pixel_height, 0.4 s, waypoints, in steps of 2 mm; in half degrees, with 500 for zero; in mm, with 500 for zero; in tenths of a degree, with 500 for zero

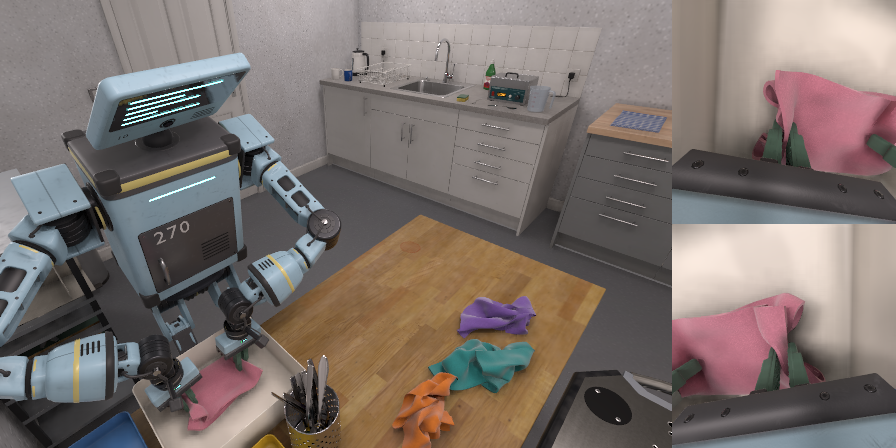R -409 865 531, 9 99 9, -70 12 -71, 12. L -301 866 643, -9 99 -9, -70 -13 -71, 7. Base. Camera 1651, -2 54 84, 100 4 0

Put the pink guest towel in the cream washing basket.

R185405392498500502526 L244361392502500498527 B500500500
